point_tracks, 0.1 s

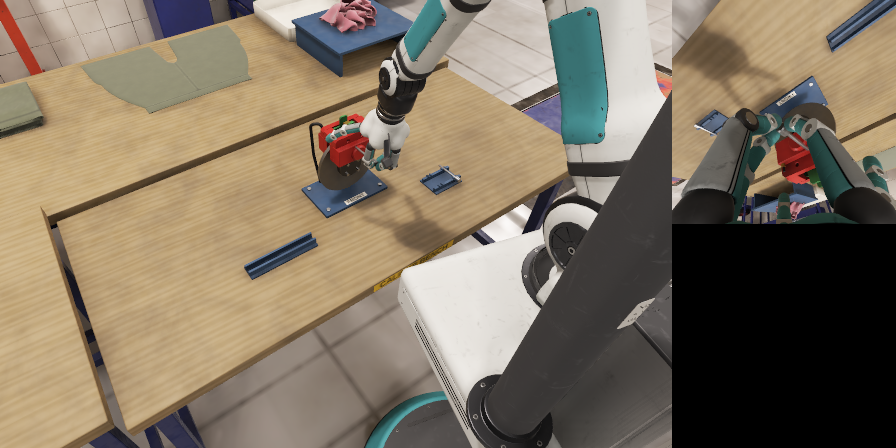R 90 -149 1034, -13 49 87, -54 -76 35, 150, tips 0 -18 147, 12 -3 149, 67 92 131, -69 95 130, -13 -3 150. Base. Camera 892, -2 -67 -74
0: (385.8, 123.2, 0.930)
1: (395.9, 185.6, 1.004)
2: (353.5, 132.9, 1.064)
3: (0.000, -0.018, 0.147)
4: (0.012, -0.003, 0.149)
5: (0.067, 0.092, 0.131)
6: (-0.069, 0.095, 0.130)
7: (-0.013, -0.003, 0.150)
base: (0.000, 0.000, 0.000)

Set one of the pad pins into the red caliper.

0: (385.0, 122.8, 0.931)
1: (394.9, 185.3, 1.006)
2: (352.6, 132.4, 1.065)
4: (0.004, -0.002, 0.145)
5: (0.069, 0.095, 0.129)
6: (-0.069, 0.095, 0.129)
7: (-0.003, -0.002, 0.145)
